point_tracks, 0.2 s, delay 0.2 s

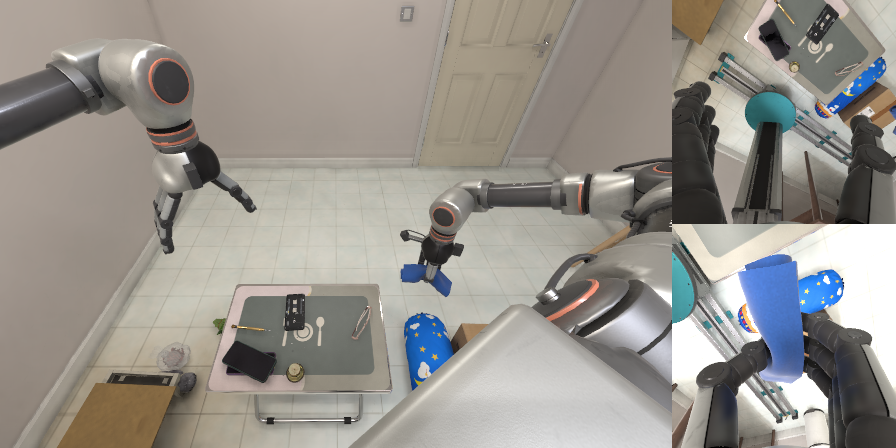R 256 138 792, 0 73 68, 33 -64 69, 12, tips 0 -15 145, 23 12 147, 0 14 147, -23 12 147. L -225 -7 504, 0 73 68, 83 -38 41, 126, tips 0 76 145, 23 -74 147, 0 -74 147, -23 -74 147. Base. Head -34 43. Camera 964, 0 -73 -68
0: (437.5, 243.0, 0.710)
1: (426.3, 276.9, 0.781)
2: (427.5, 268.3, 0.803)
3: (0.000, -0.015, 0.145)
4: (0.023, 0.012, 0.147)
5: (0.000, 0.014, 0.147)
6: (-0.023, 0.012, 0.147)
10: (183.5, 159.4, 0.423)
11: (247.3, 204.6, 0.535)
12: (163.8, 235.9, 0.474)
13: (0.000, 0.076, 0.145)
14: (0.023, -0.074, 0.147)
15: (0.000, -0.074, 0.147)
16: (-0.023, -0.074, 0.147)
base: (0.000, 0.000, 0.000)
head: (-0.600, 0.749)

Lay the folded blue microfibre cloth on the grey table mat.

0: (435.2, 248.8, 0.725)
1: (424.4, 281.3, 0.797)
2: (425.6, 273.1, 0.817)
3: (0.000, -0.014, 0.145)
4: (0.023, 0.013, 0.146)
5: (0.000, 0.013, 0.147)
6: (-0.023, 0.013, 0.146)
10: (188.6, 172.0, 0.438)
11: (249.7, 213.4, 0.550)
12: (169.0, 244.8, 0.489)
